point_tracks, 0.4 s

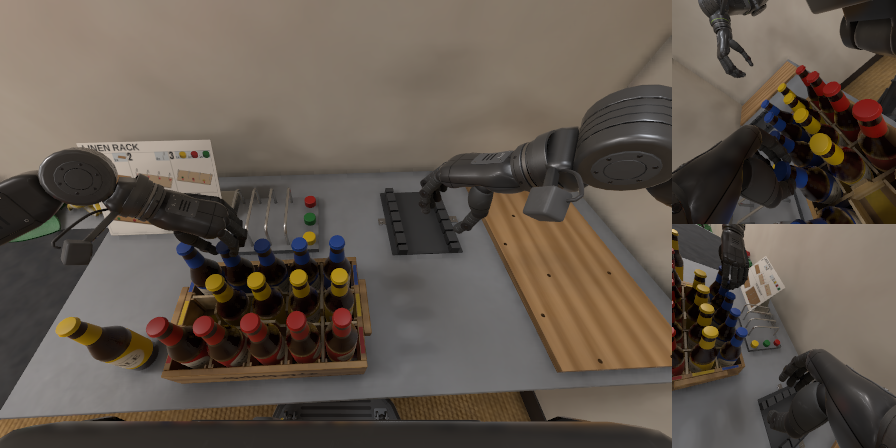R 178 -14 434, -3 59 80, -70 -59 41, 43, tips 15 18 125, 21 76 125, 3 76 125, -13 76 121, -27 79 109. L -211 48 492, 6 55 83, -100 8 2, 21, tips 13 -29 124, 21 -64 125, 4 -66 125, -13 -59 122, -28 -61 109. Base. Head 0 52. Camera 1435, 0 -61 -79
0: (476.3, 156.7, 0.337)
1: (460.1, 225.9, 0.421)
2: (426.8, 204.0, 0.447)
3: (0.015, 0.018, 0.125)
4: (0.021, 0.076, 0.125)
5: (0.003, 0.076, 0.125)
6: (-0.013, 0.076, 0.121)
7: (-0.027, 0.079, 0.109)
10: (188.6, 211.3, 0.392)
11: (211.6, 249.6, 0.492)
12: (233.1, 248.0, 0.491)
13: (0.013, -0.029, 0.124)
14: (0.021, -0.064, 0.125)
15: (0.004, -0.066, 0.125)
16: (-0.013, -0.059, 0.122)
17: (-0.028, -0.061, 0.109)
base: (0.000, 0.000, 0.000)
head: (0.001, 0.900)

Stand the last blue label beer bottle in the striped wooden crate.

0: (476.2, 156.6, 0.337)
1: (459.9, 225.8, 0.421)
2: (426.9, 204.0, 0.447)
3: (0.015, 0.018, 0.124)
4: (0.021, 0.075, 0.125)
5: (0.004, 0.076, 0.125)
7: (-0.027, 0.078, 0.109)
10: (189.1, 211.8, 0.393)
11: (209.7, 250.1, 0.494)
12: (235.6, 248.2, 0.492)
13: (0.014, -0.023, 0.124)
14: (0.021, -0.071, 0.125)
15: (0.004, -0.073, 0.125)
16: (-0.013, -0.067, 0.122)
17: (-0.028, -0.070, 0.109)
head: (-0.002, 0.900)
